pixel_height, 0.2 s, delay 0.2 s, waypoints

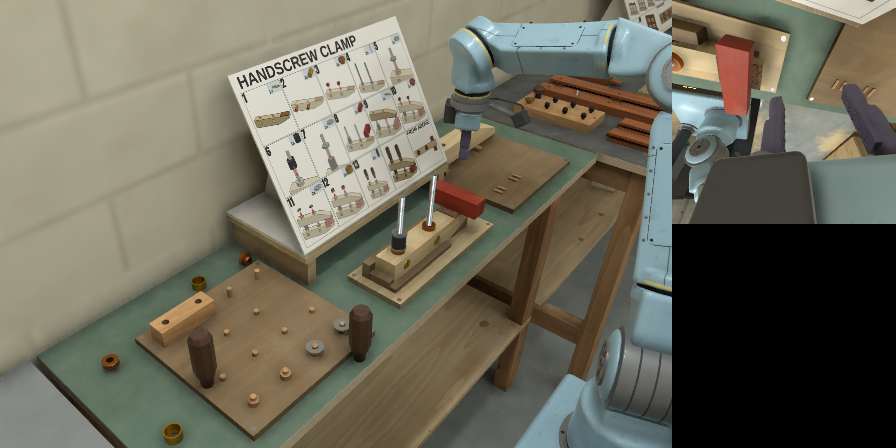R 238 527 996, 0 100 0, 25 0 97, 52. Base. Camera 665, 0 57 82, 100 0 0

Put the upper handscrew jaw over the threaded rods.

R462136124500438500500 B500501500
